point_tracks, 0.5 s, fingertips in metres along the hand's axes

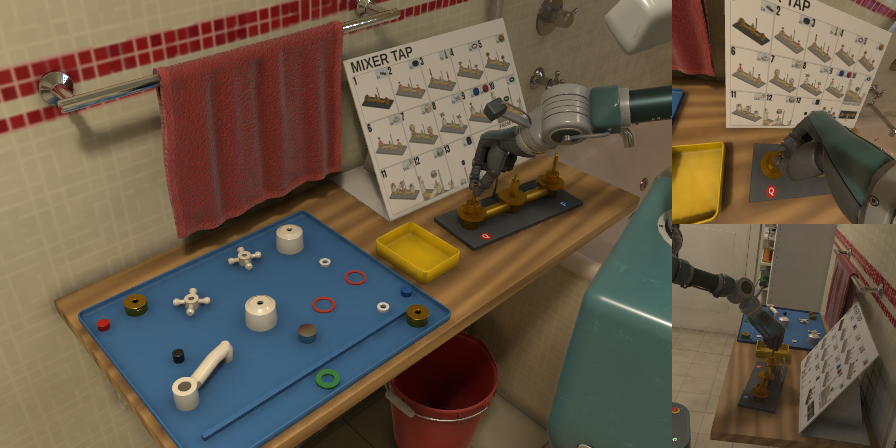R 245 -68 1152, -33 80 50, -16 -57 80, 0, tips 15 36 124, 16 55 126, 7 45 63, -10 43 56, -22 42 51. Base. Camera 698, 1 -82 -57
0: (507.0, 124.0, 1.091)
1: (477.4, 187.2, 1.143)
2: (473.6, 181.2, 1.160)
3 thumb: (0.015, 0.036, 0.124)
4 index: (0.016, 0.055, 0.126)
5 middle: (0.007, 0.045, 0.063)
6 ring: (-0.010, 0.043, 0.056)
7 little: (-0.022, 0.042, 0.051)
base: (0.000, 0.000, 0.000)

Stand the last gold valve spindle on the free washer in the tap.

0: (506.9, 124.8, 1.092)
1: (478.3, 189.3, 1.141)
2: (472.8, 180.6, 1.164)
3 thumb: (0.015, 0.028, 0.124)
4 index: (0.015, 0.065, 0.125)
5 middle: (0.007, 0.044, 0.066)
6 ring: (-0.010, 0.041, 0.058)
7 little: (-0.022, 0.041, 0.053)
